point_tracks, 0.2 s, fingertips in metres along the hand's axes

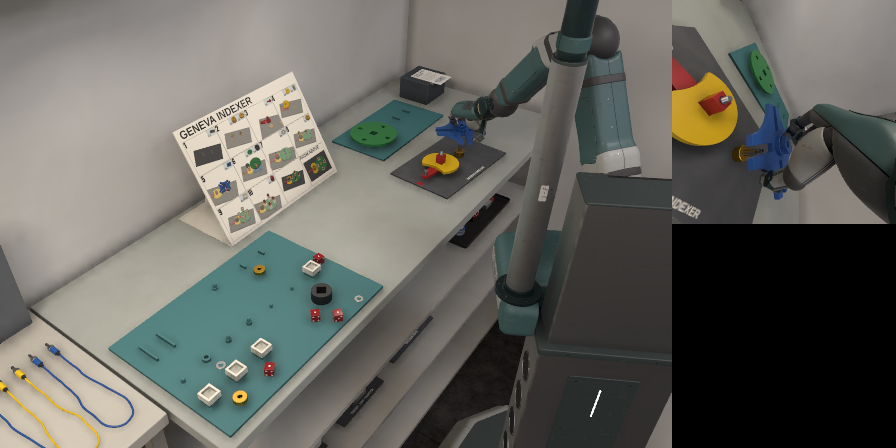R 365 -264 1785, 22 43 88, -70 -56 45, 40, tips 17 10 124, 15 84 126, 6 45 63. Base. Camera 960, -1 -80 -60
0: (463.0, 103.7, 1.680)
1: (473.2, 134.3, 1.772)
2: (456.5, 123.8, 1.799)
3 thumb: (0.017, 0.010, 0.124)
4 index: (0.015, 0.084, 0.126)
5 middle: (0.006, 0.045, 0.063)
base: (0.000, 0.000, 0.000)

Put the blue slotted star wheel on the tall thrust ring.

0: (464.4, 108.4, 1.685)
1: (472.5, 137.4, 1.780)
2: (460.1, 129.6, 1.800)
3 thumb: (0.017, 0.025, 0.123)
4 index: (0.016, 0.069, 0.125)
